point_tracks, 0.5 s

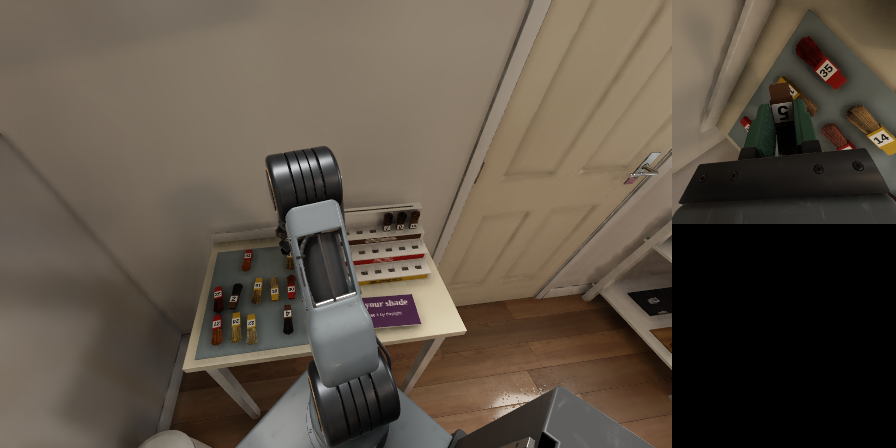R -139 58 900, -14 29 95, 79 61 -8, 23. Base. Head -48 44. Camera 783, 0 -72 -70
0: (292.2, 231.1, 0.786)
1: (287.6, 236.7, 0.901)
2: (297.8, 244.7, 0.898)
base: (0.000, 0.000, 0.000)
head: (-0.835, 0.773)

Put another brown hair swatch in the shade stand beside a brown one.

0: (323.6, 226.8, 0.757)
1: (316.1, 226.8, 0.875)
2: (317.5, 237.3, 0.871)
